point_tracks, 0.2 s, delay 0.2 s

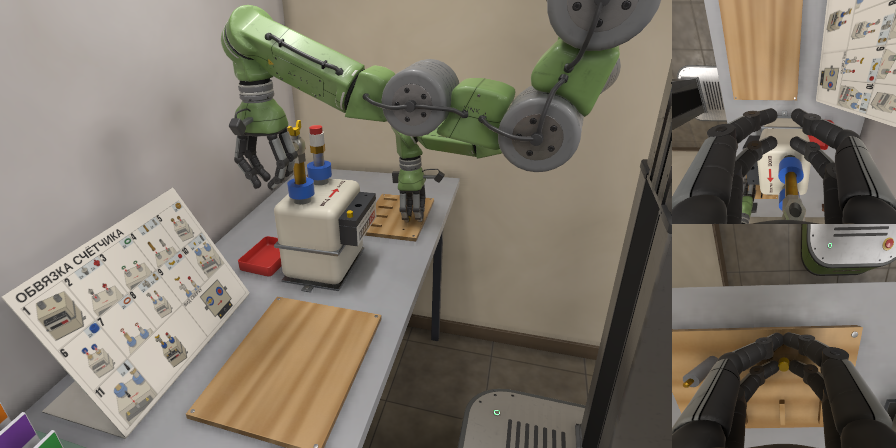R 223 -23 1393, 13 89 44, -35 46 -82, 0, tips 18 -7 147, 18 6 147, -18 13 147, -18 -14 147. L -127 -86 915, 7 89 46, -93 -11 35, 15, tips 19 15 147, 18 -15 146, -18 -15 146, -18 15 147. Base. Camera 1370, -7 -88 -46
0: (410.4, 176.0, 1.340)
1: (413.7, 213.4, 1.401)
2: (412.1, 216.5, 1.385)
3: (0.018, -0.007, 0.147)
4: (0.018, 0.006, 0.147)
5: (-0.018, 0.013, 0.147)
6: (-0.018, -0.014, 0.147)
10: (258.9, 114.4, 0.860)
11: (259.8, 176.6, 0.921)
12: (275.9, 178.1, 0.909)
13: (0.019, 0.015, 0.147)
14: (0.018, -0.015, 0.146)
15: (-0.018, -0.015, 0.146)
16: (-0.018, 0.015, 0.147)
base: (0.000, 0.000, 0.000)

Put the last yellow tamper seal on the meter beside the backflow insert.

0: (410.4, 174.6, 1.338)
1: (413.8, 212.1, 1.399)
2: (412.2, 215.2, 1.383)
3: (0.018, -0.005, 0.145)
4: (0.018, 0.002, 0.145)
5: (-0.018, 0.004, 0.145)
6: (-0.018, -0.006, 0.145)
10: (259.1, 114.3, 0.860)
11: (259.8, 176.6, 0.921)
12: (276.0, 178.1, 0.908)
13: (0.019, 0.015, 0.146)
14: (0.018, -0.016, 0.146)
16: (-0.018, 0.015, 0.146)
